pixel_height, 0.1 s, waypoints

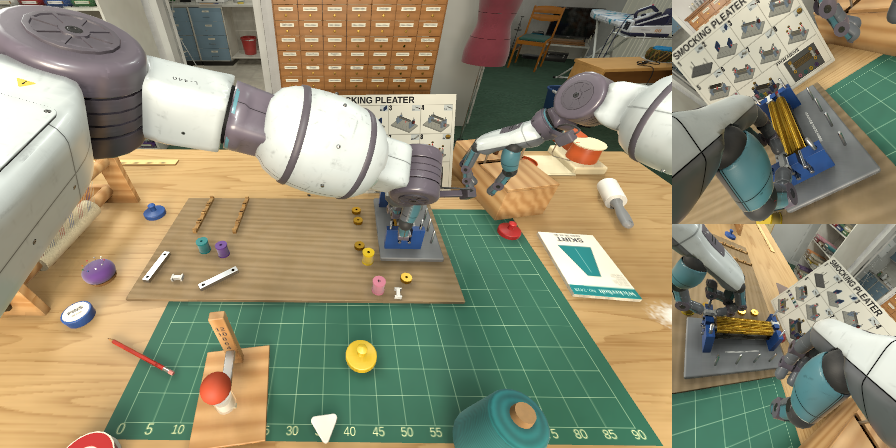R 359 418 621, 1 100 0, -77 1 64, 28, tips 22 34 154, 33 82 154, 9 82 154. L 153 493 546, 0 100 0, 1 0 -100, 10, tips 24 -36 133, 26 -78 135, 9 -55 81. Base. Head 0 41. Camera 583, 0 66 75, 100 0 0

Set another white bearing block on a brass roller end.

R481183165500501500501t500500500i500501500m500500500 L397229081500499500497t500497499i500502500m500500500 B500500500 E500501
